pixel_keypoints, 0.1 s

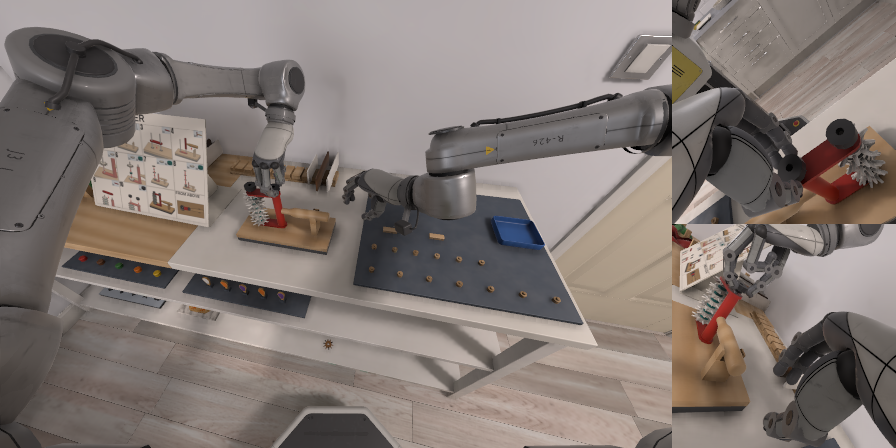R 53 -42 589, -28 41 87, -62 -77 16, 40, tips 14 23 134, 26 79 135, 7 79 136, -11 43 71. L -153 -93 597, 1 70 72, 25 -70 67, 21, tips 15 -31 134, 26 -69 136, 7 -66 135, -11 -46 60. Base. Head 0 46. Camera 528, 0 -70 -72

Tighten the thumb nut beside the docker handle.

R542432499529488498512458501t500499500r500500500 L427375499441439490434447510t501486497i498510497m500504498r500501500 B500500500 E500500
